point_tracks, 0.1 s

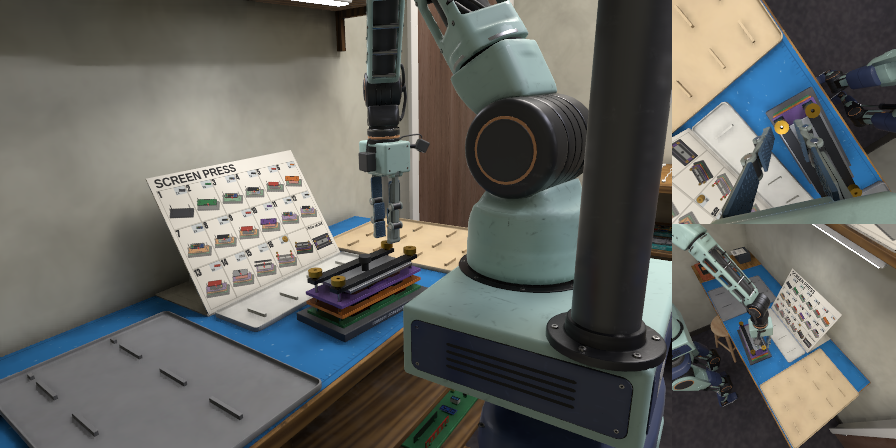R 104 12 1011, 6 96 27, 49 21 -85, 37. Base. Camera 430, -5 -96 -28
0: (383.7, 171.2, 0.978)
1: (377.5, 225.7, 1.035)
2: (393.6, 231.9, 0.986)
base: (0.000, 0.000, 0.000)

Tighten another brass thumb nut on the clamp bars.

0: (384.2, 175.4, 0.983)
1: (373.7, 231.0, 1.031)
2: (398.6, 234.0, 1.001)
